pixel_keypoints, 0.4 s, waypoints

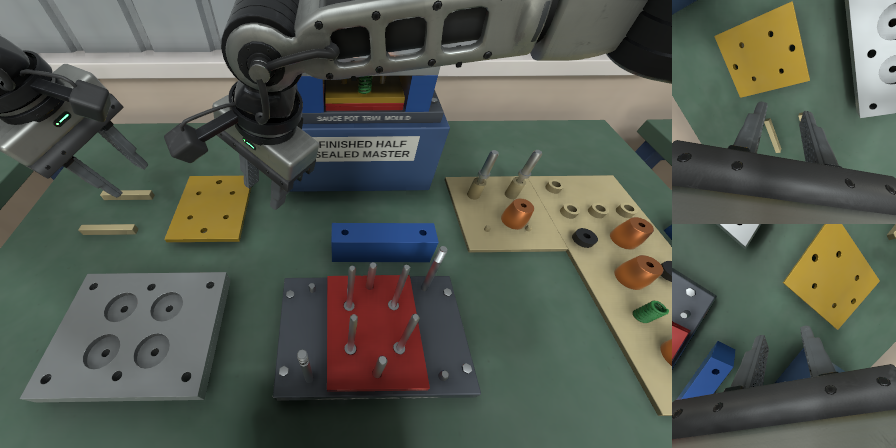R -98 -48 425, -21 47 86, -77 -62 15, 39. L -285 -67 413, 11 45 89, -48 81 -34, 39. Base. Head 0 52. Camera 418, 0 -62 -79

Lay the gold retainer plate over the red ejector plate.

R414343666423447627384433575 L224328623291443600326414547 B500500500 E500500
